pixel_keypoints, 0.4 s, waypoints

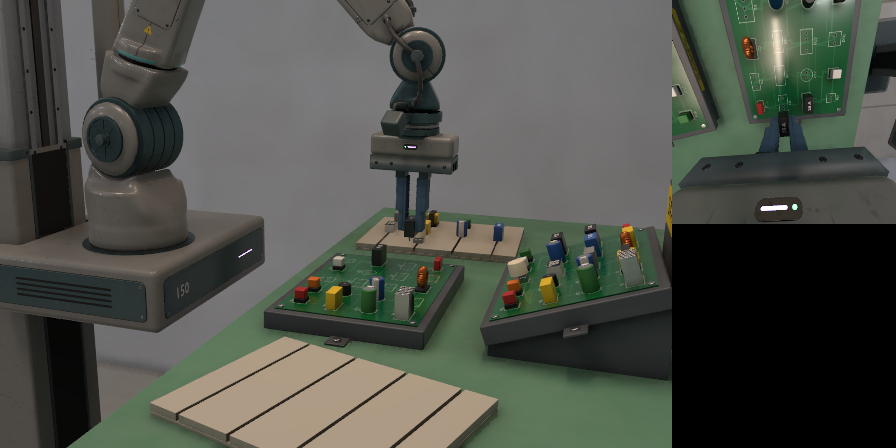R 104 -3 1026, -1 97 25, -94 -9 32, 13. Camera 327, 1 -97 -24

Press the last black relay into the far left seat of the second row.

R578367501582499503567496499
